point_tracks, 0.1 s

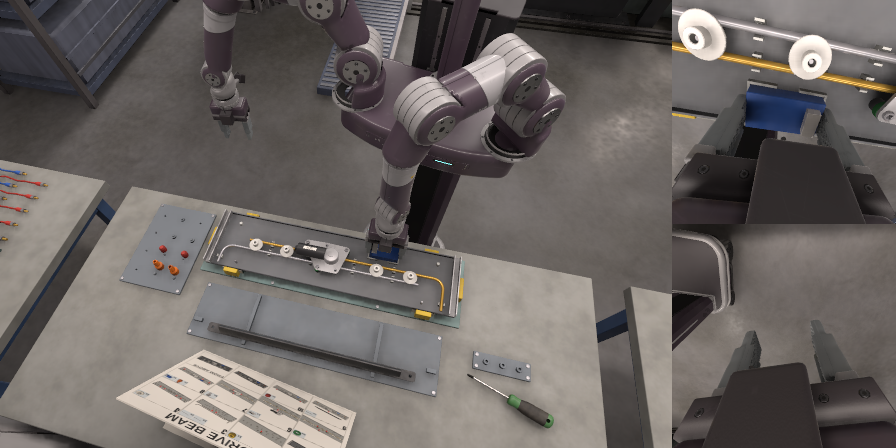R -293 -274 1153, 2 50 87, -99 -8 8, 58. L 136 72 1062, 4 49 87, -97 -18 15, 79. Base. Camera 1015, -2 -50 -87
0: (226.8, 101.2, 1.049)
1: (250.3, 132.8, 1.150)
2: (224.9, 131.2, 1.156)
10: (387.6, 228.1, 0.958)
11: (366.5, 245.5, 1.069)
12: (401.8, 252.5, 1.055)
base: (0.000, 0.000, 0.000)

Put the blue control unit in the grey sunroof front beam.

0: (226.8, 101.2, 1.049)
1: (250.3, 132.8, 1.150)
2: (224.9, 131.1, 1.156)
10: (387.6, 228.7, 0.962)
11: (368.2, 246.3, 1.073)
12: (399.9, 252.6, 1.060)
